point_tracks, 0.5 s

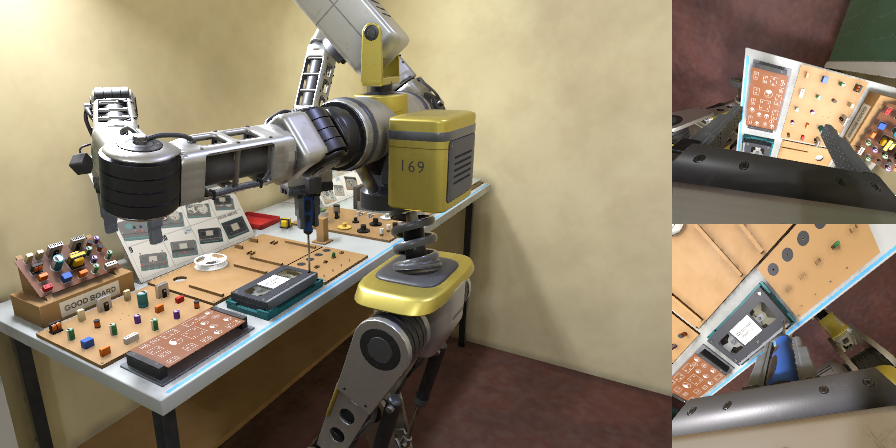R -65 -4 1165, 2 95 30, 87 -16 46, 25. L -350 12 870, 2 95 30, -84 -14 52, 110. Base. Camera 1304, -2 -95 -30
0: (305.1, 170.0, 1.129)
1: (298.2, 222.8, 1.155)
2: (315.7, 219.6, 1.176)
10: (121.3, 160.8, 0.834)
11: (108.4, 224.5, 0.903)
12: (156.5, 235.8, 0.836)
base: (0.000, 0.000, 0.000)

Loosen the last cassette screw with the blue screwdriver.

0: (305.5, 173.2, 1.134)
1: (308.1, 225.4, 1.161)
2: (307.4, 222.8, 1.180)
10: (121.0, 160.8, 0.834)
11: (108.2, 224.4, 0.904)
12: (156.2, 235.7, 0.836)
